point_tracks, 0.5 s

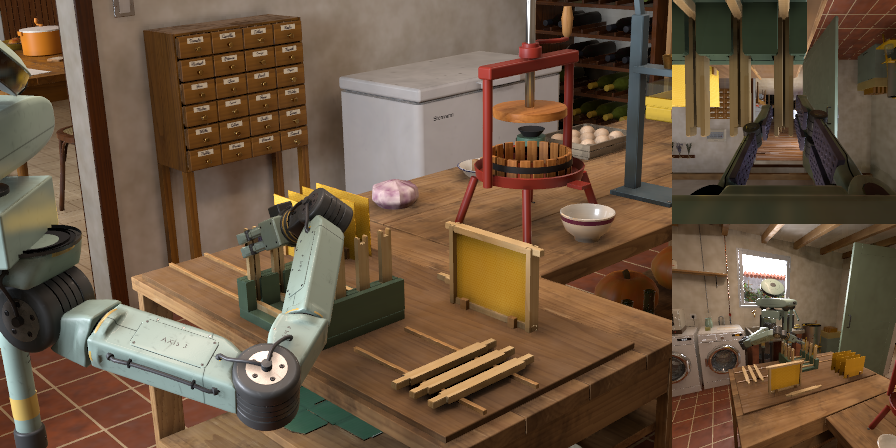R -150 34 1826, -54 20 82, -78 23 -58, 29. Base. Camera 1583, -5 -95 -31
0: (286.9, 228.3, 1.728)
1: (265.6, 237.9, 1.840)
2: (243.6, 244.2, 1.812)
base: (0.000, 0.000, 0.000)

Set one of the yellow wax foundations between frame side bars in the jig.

0: (285.9, 209.6, 1.718)
1: (264.5, 220.8, 1.830)
2: (242.3, 226.7, 1.802)
